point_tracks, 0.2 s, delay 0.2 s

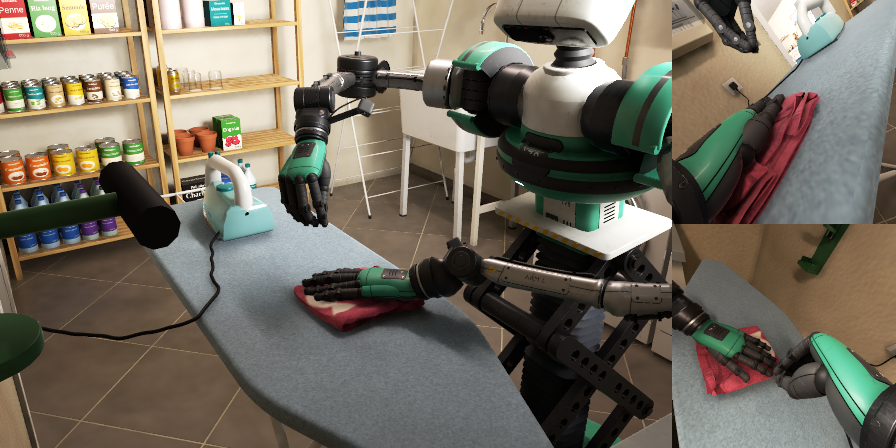R -26 -10 1053, 18 95 24, -35 29 -89, 0, tips 14 44 123, 22 52 126, 4 50 125, -12 51 122, -28 53 109. L 38 162 1047, -40 78 47, 87 48 -6, 30, tips 55 -104 75, 27 -144 97, 4 -153 102, -18 -143 101, -40 -123 85. Base. Camera 1388, -2 -92 -38
0: (306.7, 149.4, 1.024)
1: (322.3, 215.7, 1.062)
2: (318.0, 219.0, 1.044)
3: (0.014, 0.044, 0.123)
4: (0.022, 0.052, 0.126)
5: (0.004, 0.050, 0.125)
6: (-0.012, 0.051, 0.122)
7: (-0.028, 0.053, 0.109)
10: (387.9, 264.5, 0.990)
11: (369.6, 323.9, 1.045)
12: (344.4, 309.7, 1.048)
13: (0.055, -0.104, 0.075)
14: (0.027, -0.144, 0.097)
15: (0.004, -0.153, 0.102)
16: (-0.018, -0.143, 0.101)
17: (-0.040, -0.123, 0.085)
base: (0.000, 0.000, 0.000)

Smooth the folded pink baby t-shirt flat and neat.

0: (306.4, 149.4, 1.024)
1: (322.1, 215.7, 1.062)
2: (317.8, 219.0, 1.044)
3: (0.014, 0.045, 0.123)
4: (0.022, 0.050, 0.125)
5: (0.004, 0.049, 0.124)
10: (387.8, 271.1, 0.995)
11: (369.6, 330.0, 1.050)
12: (344.6, 315.9, 1.053)
13: (0.056, -0.104, 0.074)
14: (0.026, -0.143, 0.097)
15: (0.004, -0.152, 0.103)
16: (-0.018, -0.145, 0.096)
